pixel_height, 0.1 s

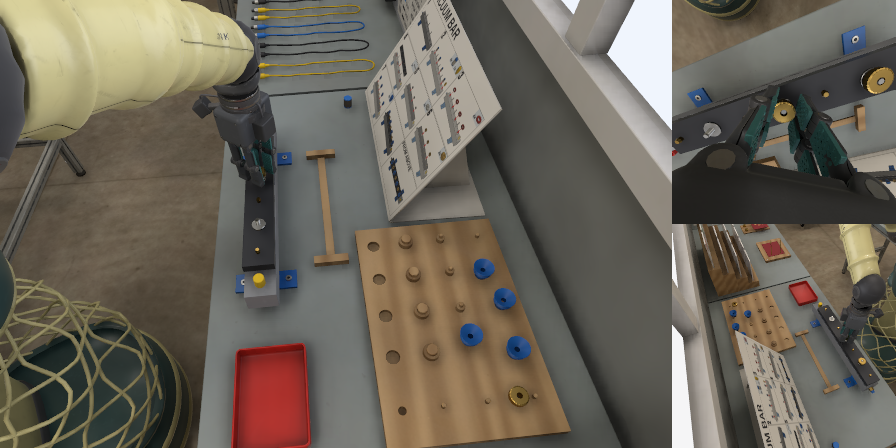R -160 563 558, -1 100 1, 51 0 86, 24. Camera 668, -2 80 60, 100 3 0

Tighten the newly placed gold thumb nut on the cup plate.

R256167105499554500476
